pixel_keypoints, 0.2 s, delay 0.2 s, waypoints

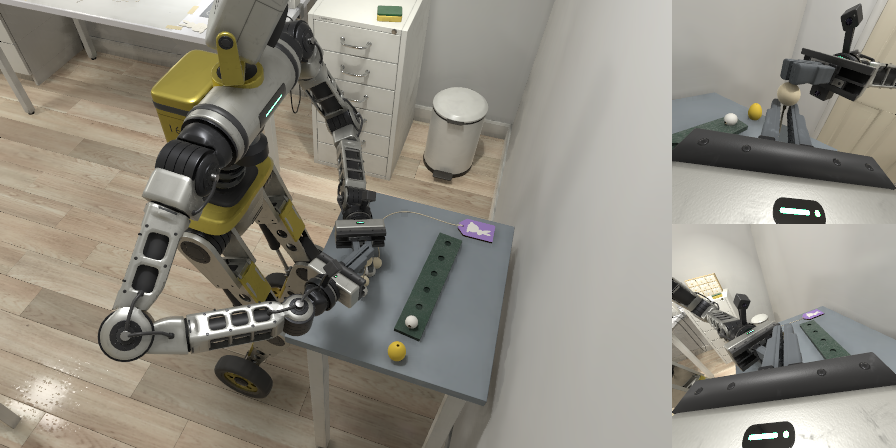R 62 59 1061, 64 -52 56, 76 47 -44, 3. L 62 90 1099, 8 71 -70, -100 3 -8, 11. Base. Camera 1021, 0 -64 -77

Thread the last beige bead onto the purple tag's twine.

R491592500526538499532544502 L522501499514561499541560501 B500500500
